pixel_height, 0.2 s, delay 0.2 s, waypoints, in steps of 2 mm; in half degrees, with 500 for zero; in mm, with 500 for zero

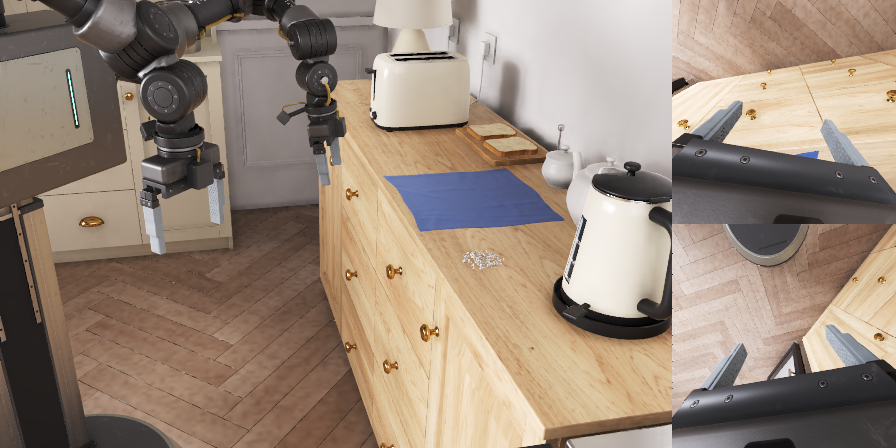R -218 447 923, 0 100 0, 56 0 83, 110. L -13 553 1446, 14 99 -1, 20 -2 98, 110. Camera 1462, 0 43 90, 100 0 0

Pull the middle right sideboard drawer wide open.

R188228508 L319196422498492498500
